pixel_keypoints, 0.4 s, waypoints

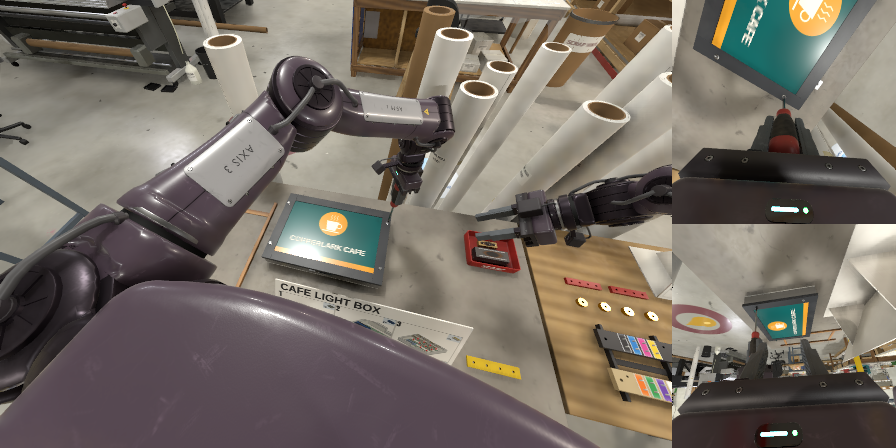R 350 6 536, -67 20 71, -31 80 -52, 47. L 189 -85 697, 0 54 84, -21 -82 53, 29. Base. Head 23 57. Camera 1631, 0 -54 -84

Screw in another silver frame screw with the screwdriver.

R711485502644486502644519502 L569418509560457496558463521 B500500500
